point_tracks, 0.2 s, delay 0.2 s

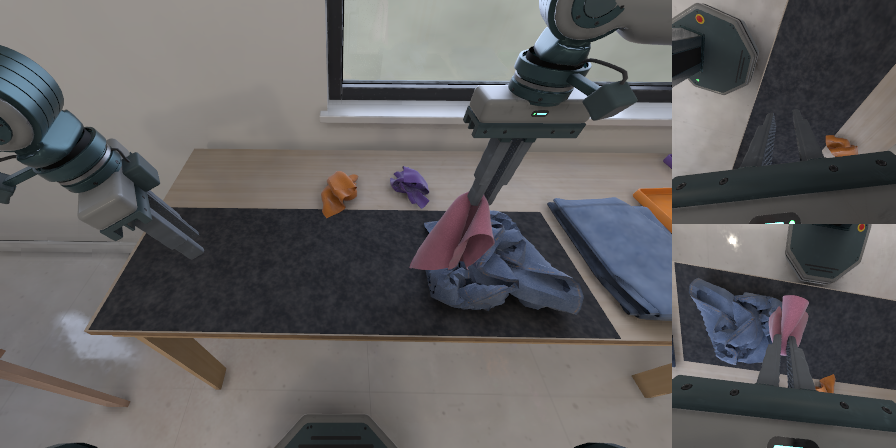R 237 -46 453, 0 66 75, -100 0 0, 10. L -237 29 454, 23 54 81, -50 -65 57, 28. Base. Head 0 49. Camera 638, 0 -66 -75
0: (516.8, 126.7, 0.363)
1: (489.8, 194.5, 0.453)
2: (471.3, 194.5, 0.453)
10: (128.1, 195.6, 0.356)
11: (186.5, 231.2, 0.467)
12: (192.4, 251.7, 0.440)
base: (0.000, 0.000, 0.000)
head: (0.000, 0.851)

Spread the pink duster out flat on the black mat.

0: (517.0, 126.7, 0.363)
1: (488.4, 194.6, 0.453)
2: (473.0, 194.6, 0.453)
10: (128.2, 195.7, 0.356)
11: (186.5, 231.3, 0.467)
12: (192.4, 251.7, 0.440)
base: (-0.002, -0.109, 0.005)
